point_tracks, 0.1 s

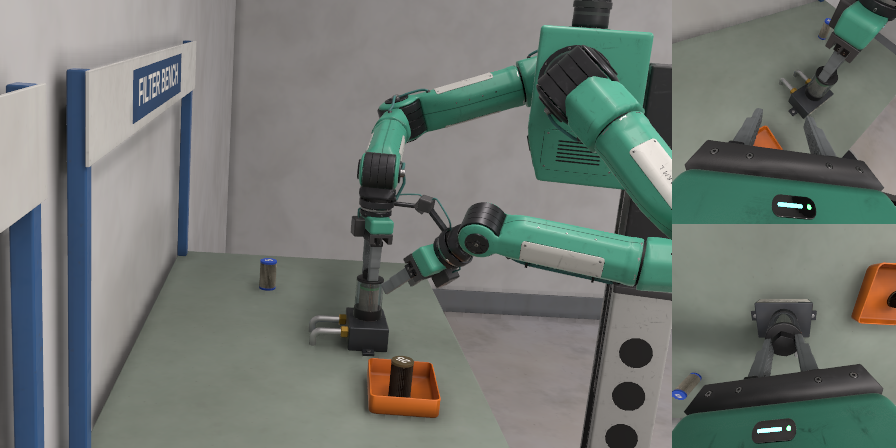R 70 97 1686, -8 97 24, 22 25 -94, 33. L 119 107 1511, -59 47 66, 68 -14 72, 62. Camera 1468, 7 -97 -24
0: (374.5, 213.5, 1.657)
1: (366.1, 266.9, 1.711)
2: (372.7, 274.8, 1.662)
10: (445.3, 252.3, 1.432)
11: (414.3, 277.5, 1.540)
12: (386.2, 286.1, 1.482)

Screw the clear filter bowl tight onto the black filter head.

0: (375.8, 213.6, 1.657)
1: (371.6, 269.5, 1.696)
2: (369.7, 272.2, 1.677)
10: (445.7, 252.2, 1.432)
11: (414.7, 277.4, 1.540)
12: (386.5, 285.9, 1.482)
